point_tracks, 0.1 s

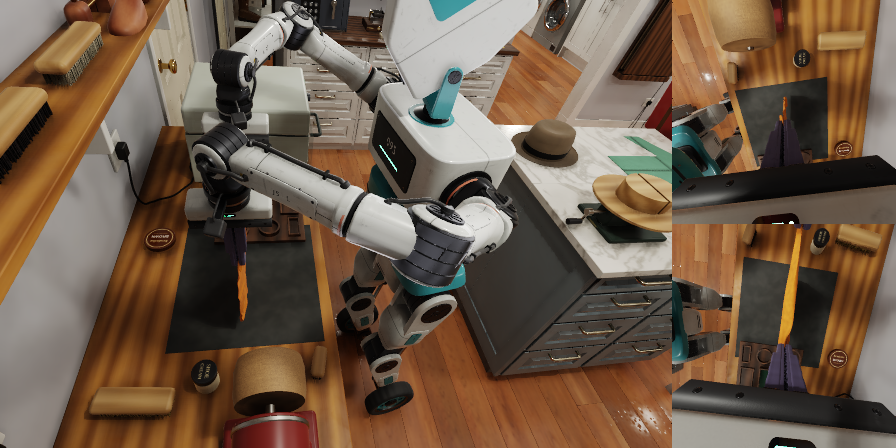R -217 -88 848, -10 77 63, -98 3 -18, 2. L -185 63 703, -12 62 77, -98 3 -18, 3. Base. Camera 830, 11 -70 -71
0: (236.3, 136.6, 0.771)
1: (245.2, 184.6, 0.850)
2: (235.2, 184.7, 0.846)
10: (231.1, 215.6, 0.610)
11: (231.0, 256.4, 0.701)
12: (243.3, 255.9, 0.705)
base: (0.000, 0.000, 0.000)

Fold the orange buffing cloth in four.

0: (236.3, 136.5, 0.772)
1: (245.0, 184.5, 0.850)
2: (235.4, 184.6, 0.846)
10: (231.1, 215.6, 0.610)
11: (230.2, 256.5, 0.700)
12: (244.0, 255.9, 0.705)
